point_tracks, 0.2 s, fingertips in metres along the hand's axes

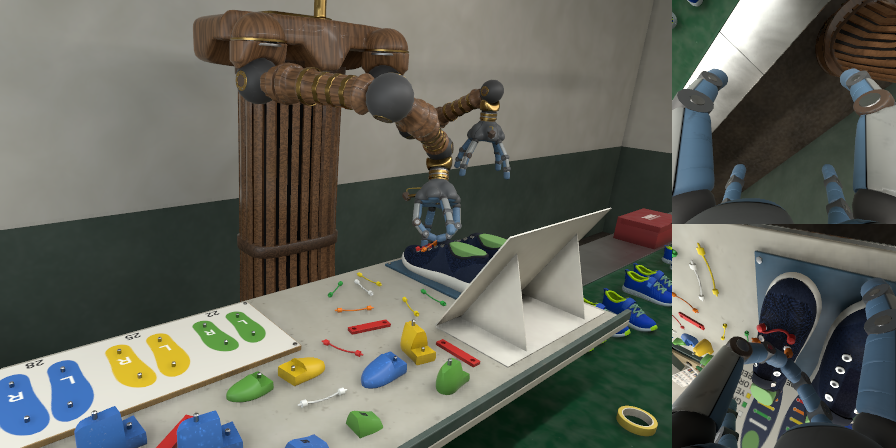R 290 48 1406, -8 98 -19, 99 9 8, 0, tips 0 -8 164, 131 0 169, 0 8 165, -131 0 169. L 544 -205 1824, -5 95 31, -79 15 -60, 195, tips 0 110 179, 110 0 179, 0 -110 179, -110 0 179. Base. Camera 557, 4 -95 -31
0: (436.8, 199.4, 1.429)
1: (431.9, 239.3, 1.405)
2: (438.7, 239.9, 1.407)
3 thumb: (0.000, -0.008, 0.164)
4 index: (0.131, 0.000, 0.169)
5 middle: (0.000, 0.008, 0.165)
6 ring: (-0.131, 0.000, 0.169)
10: (484.5, 136.1, 1.788)
11: (462.0, 170.8, 1.760)
12: (496.8, 165.8, 1.889)
13 thumb: (0.000, 0.110, 0.179)
14 index: (0.110, 0.000, 0.179)
15 middle: (0.000, -0.110, 0.179)
16 ring: (-0.110, 0.000, 0.179)
base: (0.000, 0.000, 0.000)

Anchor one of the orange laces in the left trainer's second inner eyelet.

0: (436.9, 199.4, 1.429)
1: (432.0, 239.3, 1.405)
2: (438.8, 239.9, 1.406)
3 thumb: (0.000, -0.004, 0.161)
5 middle: (0.000, 0.002, 0.161)
10: (484.5, 136.1, 1.787)
11: (462.0, 170.8, 1.760)
12: (496.8, 165.8, 1.889)
